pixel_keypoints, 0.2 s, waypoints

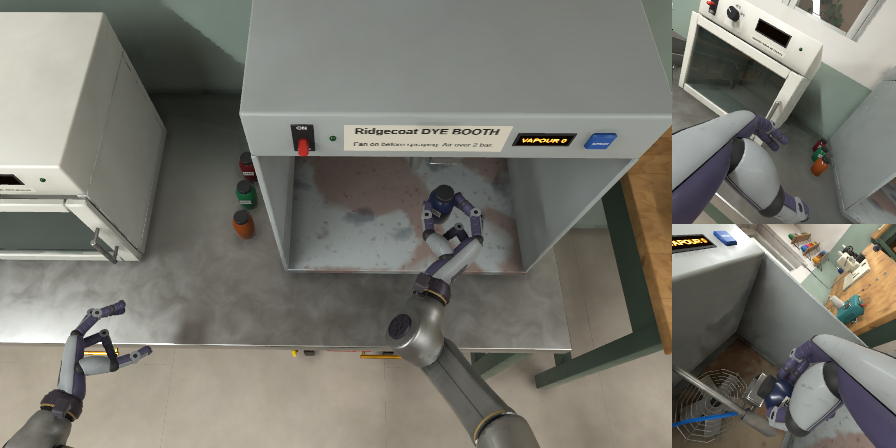R 198 -34 919, -20 -87 46, 98 -19 8, 40, tips 16 22 137, 25 78 138, 5 78 138, -11 27 71. L -387 199 951, 72 -33 61, 61 72 -33, 85, tips 16 0 137, 27 -102 138, 5 -102 138, -11 -31 88. Camera 1123, -1 -42 -91

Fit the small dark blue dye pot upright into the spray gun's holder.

R638538466599453467624444468t503534489i498481495m500481493r500500501 L228703500309692499281622501t500501500i500500500m500500500r500500500
